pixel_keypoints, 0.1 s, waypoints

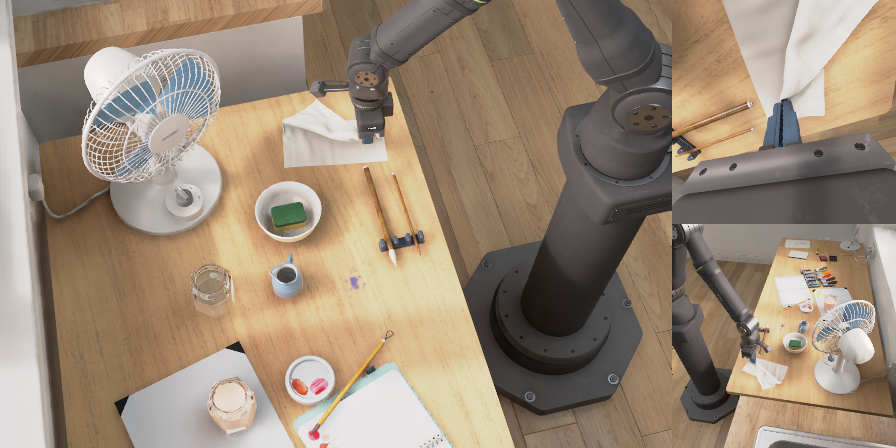R 59 -168 1781, 1 48 88, -11 -87 48, 2. Camera 1511, -1 -49 -87

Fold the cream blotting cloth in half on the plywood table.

R532326506532386506530376505
